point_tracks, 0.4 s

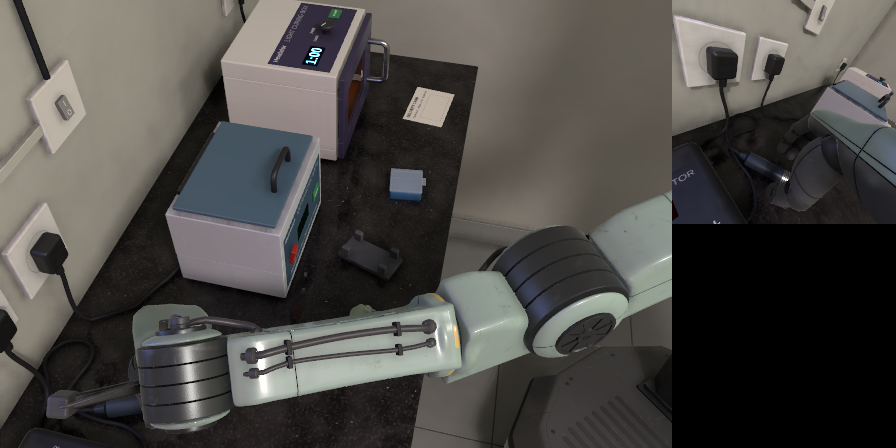R -209 189 762, -22 68 69, -16 -73 67, 51, tips 20 21 149, 31 91 150, 8 91 150, -14 49 80. Camera 732, 0 -68 -74
0: (157.8, 326.9, 0.678)
1: (153.5, 414.9, 0.738)
2: (154.8, 360.2, 0.785)
3: (0.020, 0.021, 0.149)
4: (0.031, 0.091, 0.150)
5: (0.008, 0.091, 0.150)
6: (-0.014, 0.049, 0.080)

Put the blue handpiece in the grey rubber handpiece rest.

0: (160.5, 332.7, 0.686)
1: (156.0, 419.4, 0.746)
2: (157.2, 364.9, 0.793)
6: (-0.013, 0.048, 0.080)
